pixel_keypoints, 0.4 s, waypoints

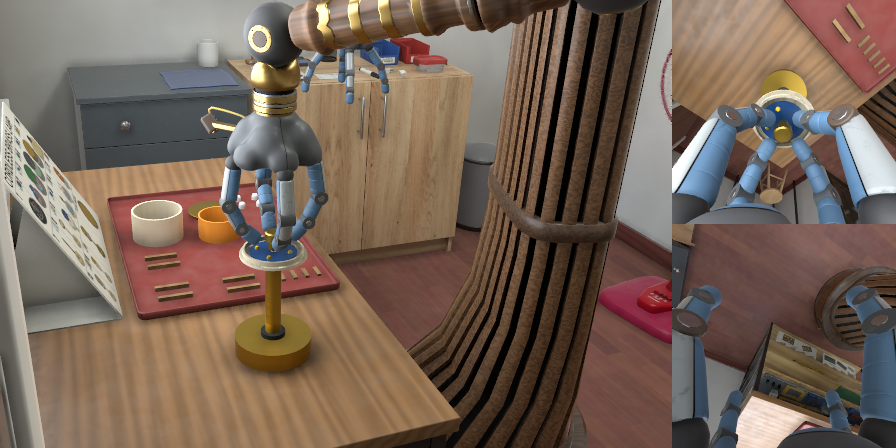R 26 -374 2050, -4 91 42, 9 42 -90, 195, tips 0 -110 179, 109 0 179, 0 109 179, -109 0 179. L -90 10 1092, -4 91 42, -31 -41 86, 39, tips 0 29 179, 29 1 179, 0 -29 179, -30 0 179. Base. Camera 681, 4 -91 -42

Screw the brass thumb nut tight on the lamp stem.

R511229500505280500513310500t500500500i500500500m500500500r500500500 L438392500426501489449515512t500491500i491499500m500509500r510500500 B500500500
